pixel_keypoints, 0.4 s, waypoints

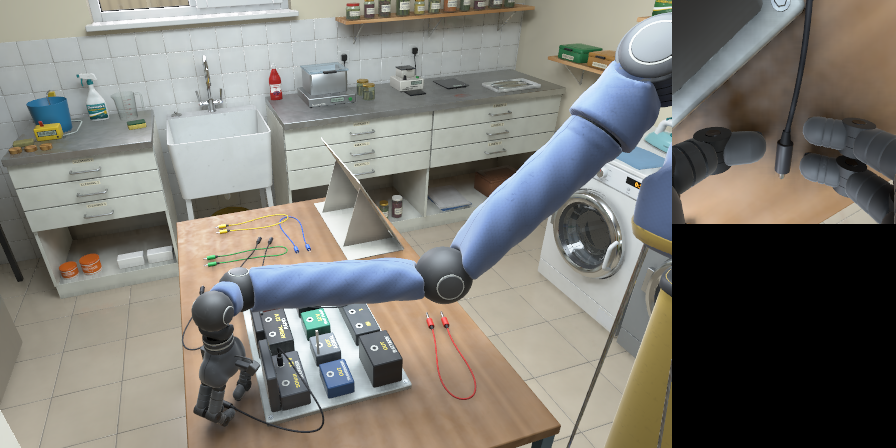R -226 393 1062, 3 87 50, -45 46 -77, 25, tips 0 -25 159, 15 23 160, -15 23 161. Base. Camera 871, -3 -87 -50

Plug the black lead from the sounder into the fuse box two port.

R389714506403762505390785505t500500500i500500500m500501500 B500500500
